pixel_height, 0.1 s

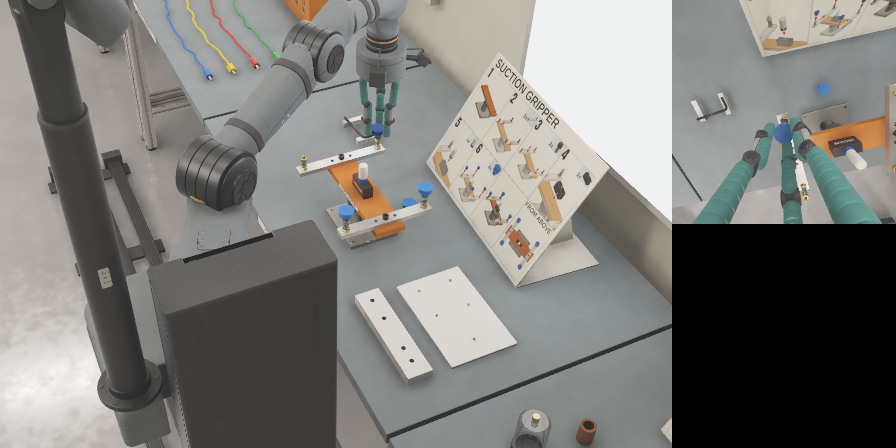R 94 1114 1526, 0 100 0, 78 0 -62, 29. Base. Camera 1273, 0 67 74, 100 0 0

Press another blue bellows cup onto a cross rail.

R377126159500500500490 B500500500
